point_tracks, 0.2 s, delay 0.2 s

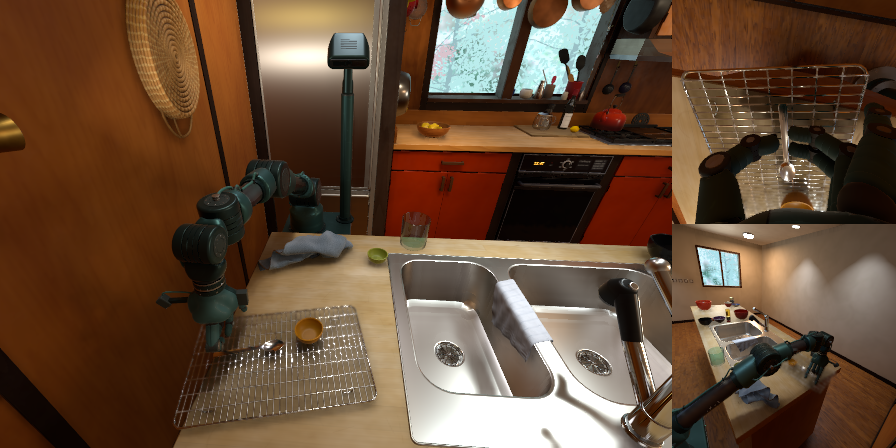R -254 257 669, -1 89 45, -12 -45 89, 9, tips 0 -15 128, 35 93 137, 12 12 130, -12 12 130, -35 93 136. Camera 1552, 0 -85 -52
0: (212.0, 296.3, 0.614)
1: (219.7, 343.6, 0.656)
2: (222.5, 333.4, 0.681)
3: (0.000, -0.015, 0.128)
4: (0.035, 0.093, 0.137)
5: (0.012, 0.012, 0.130)
6: (-0.012, 0.012, 0.130)
7: (-0.035, 0.093, 0.136)

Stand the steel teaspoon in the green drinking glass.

0: (213.7, 303.7, 0.622)
1: (221.1, 352.6, 0.658)
2: (225.1, 335.9, 0.698)
3: (0.000, -0.023, 0.128)
4: (0.035, 0.103, 0.129)
5: (0.012, 0.021, 0.131)
6: (-0.012, 0.020, 0.131)
7: (-0.035, 0.102, 0.129)
